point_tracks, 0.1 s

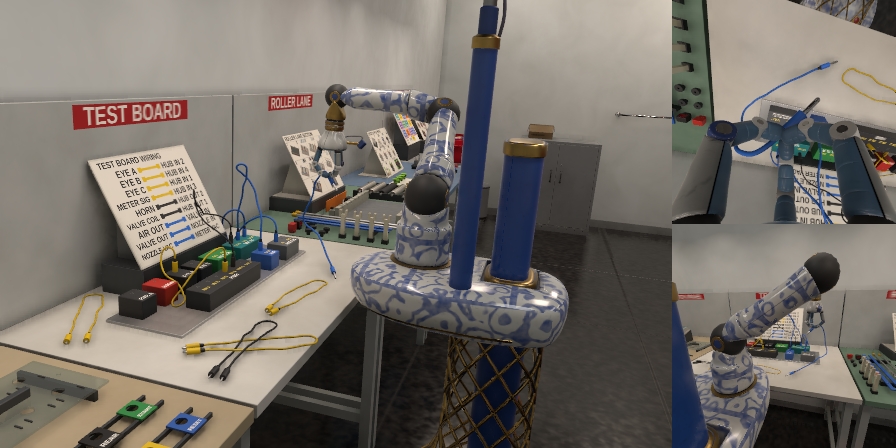R -20 -146 1855, -9 96 26, -57 16 -80, 1, tips 0 -9 133, 5 3 128, -7 7 134. Base. Camera 597, 5 -97 -25
0: (332.3, 138.6, 1.824)
1: (330.7, 176.4, 1.863)
2: (326.9, 177.0, 1.847)
3: (0.000, -0.009, 0.133)
4: (0.005, 0.003, 0.128)
5: (-0.007, 0.007, 0.134)
base: (0.000, 0.000, 0.000)

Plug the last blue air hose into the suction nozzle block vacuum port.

0: (334.2, 137.5, 1.864)
1: (332.2, 174.0, 1.910)
2: (328.9, 174.9, 1.893)
3: (0.000, 0.004, 0.122)
4: (-0.005, -0.003, 0.120)
5: (0.011, -0.007, 0.116)
